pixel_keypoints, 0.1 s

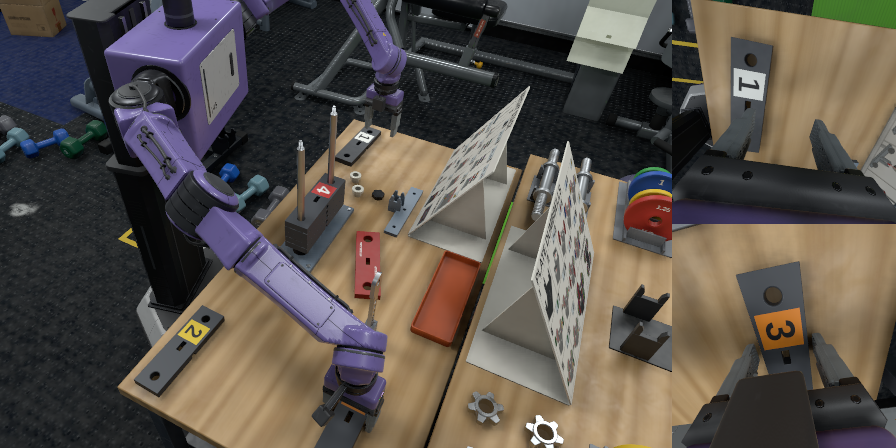R 26 343 908, -5 72 69, 89 34 -30, 72. L 132 -284 1466, -4 72 69, 87 37 -33, 72. Base. Camera 1631, 5 -72 -69

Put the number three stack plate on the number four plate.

R518729500501769494526788507 L548300500 B500500500
